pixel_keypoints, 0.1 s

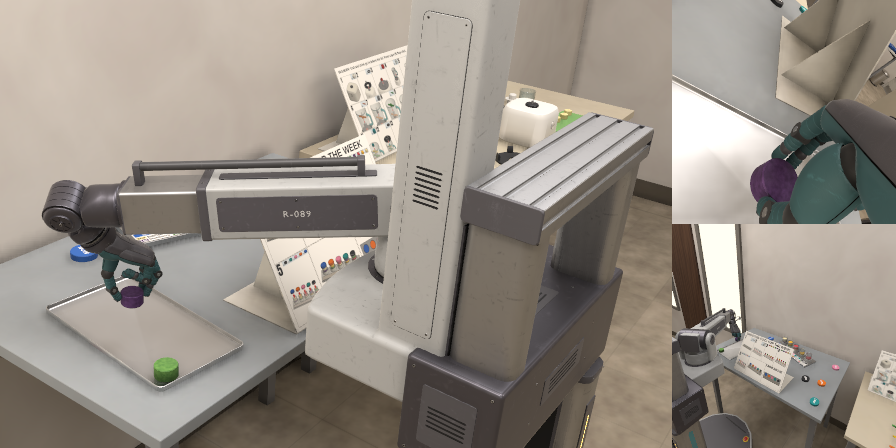R -376 123 1570, -6 90 43, 82 -20 53, 35, tips 16 20 122, 23 69 123, 6 71 123, -8 28 64, -17 31 56. Base. Camera 914, 6 -90 -44

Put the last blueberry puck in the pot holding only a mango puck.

R292480521285570523304562518t501512498i499494499m501494498r500500498l501500501 B500500500
